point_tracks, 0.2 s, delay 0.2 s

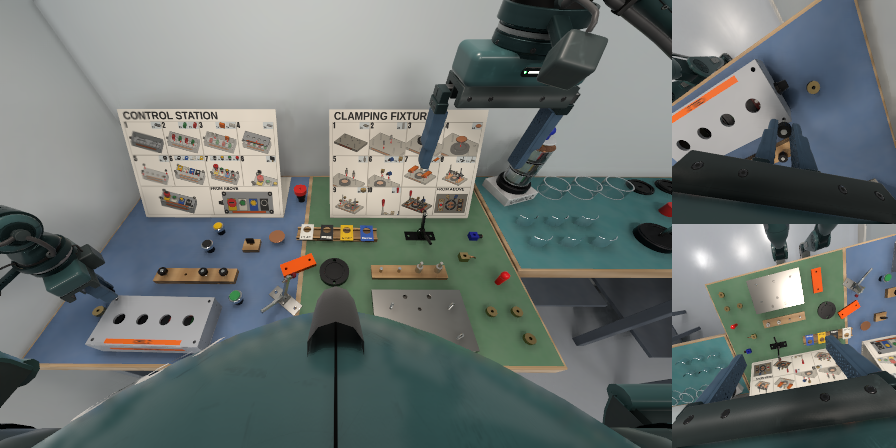R 176 -87 319, 0 64 77, -100 0 0, 110. L -476 140 511, 0 64 77, -72 -53 45, 18. Base. Head 0 50. Camera 1430, 0 -64 -77
0: (526.5, 45.1, 0.227)
1: (521.5, 156.0, 0.319)
2: (421.0, 156.0, 0.319)
10: (54.9, 260.2, 0.419)
11: (102.7, 284.9, 0.519)
12: (108.3, 296.8, 0.502)
base: (0.000, 0.000, 0.000)
head: (-0.001, 0.874)

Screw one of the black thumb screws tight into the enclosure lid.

10: (58.7, 263.1, 0.426)
11: (106.5, 289.6, 0.522)
12: (109.4, 295.9, 0.513)
head: (-0.003, 0.872)
